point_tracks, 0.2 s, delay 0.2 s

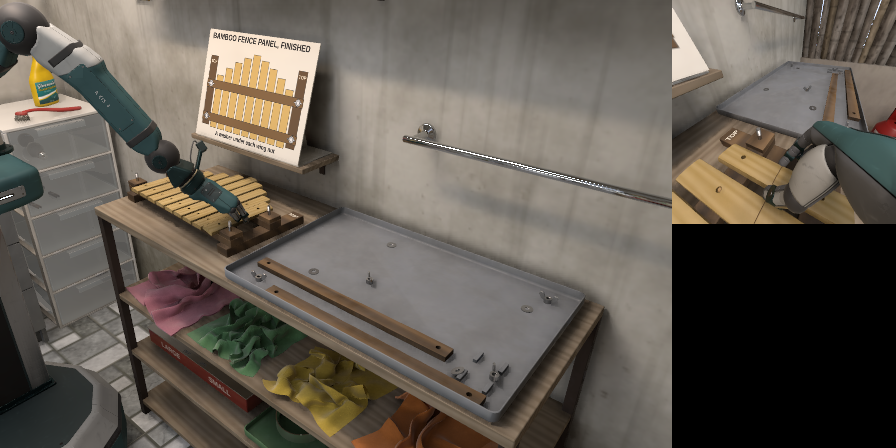R -243 -21 1326, 24 45 86, 78 44 -45, 19, tips 16 23 124, 15 69 125, 7 45 63. Base. Camera 650, 0 -89 -46
0: (216.6, 190.7, 1.222)
1: (232.1, 211.3, 1.334)
2: (243.1, 218.2, 1.317)
3: (0.016, 0.023, 0.124)
4: (0.015, 0.069, 0.125)
5: (0.007, 0.045, 0.063)
base: (0.000, 0.000, 0.000)

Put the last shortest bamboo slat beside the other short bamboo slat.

0: (217.4, 190.7, 1.223)
1: (232.0, 211.6, 1.335)
2: (243.5, 218.7, 1.317)
3: (0.016, 0.021, 0.124)
4: (0.015, 0.071, 0.126)
